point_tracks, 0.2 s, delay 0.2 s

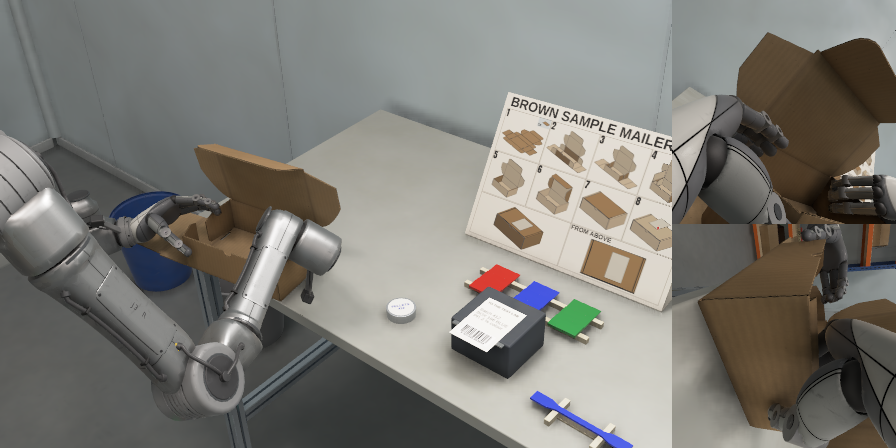R -49 57 1689, 41 16 90, -85 -30 44, 4, tips 18 45 131, 25 64 134, 6 65 134, -12 66 131. L -276 6 1740, 88 32 -34, -46 76 -46, 94, tips 9 8 134, 25 -102 136, 7 -102 135, -6 -107 129. Base. Camera 1846, -8 -82 -57
0: (282.0, 243.6, 1.581)
1: (315.3, 253.6, 1.684)
2: (305.1, 249.8, 1.694)
3: (0.018, 0.045, 0.131)
4: (0.025, 0.064, 0.134)
5: (0.006, 0.065, 0.134)
6: (-0.012, 0.066, 0.131)
10: (151.6, 207.2, 1.781)
11: (184.2, 247.6, 1.714)
12: (213.9, 204.9, 1.766)
13: (0.009, 0.008, 0.134)
14: (0.025, -0.102, 0.136)
15: (0.007, -0.102, 0.135)
16: (-0.006, -0.107, 0.129)
base: (0.000, 0.000, 0.000)

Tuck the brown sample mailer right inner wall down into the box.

0: (282.2, 242.5, 1.580)
1: (314.9, 252.2, 1.683)
2: (306.4, 249.1, 1.692)
3: (0.014, 0.066, 0.123)
4: (0.023, 0.051, 0.129)
5: (0.006, 0.054, 0.131)
6: (-0.012, 0.062, 0.129)
10: (151.9, 209.6, 1.784)
11: (184.1, 249.5, 1.715)
12: (214.2, 207.8, 1.770)
13: (0.009, 0.006, 0.134)
14: (0.025, -0.103, 0.136)
15: (0.006, -0.103, 0.135)
16: (-0.011, -0.099, 0.131)
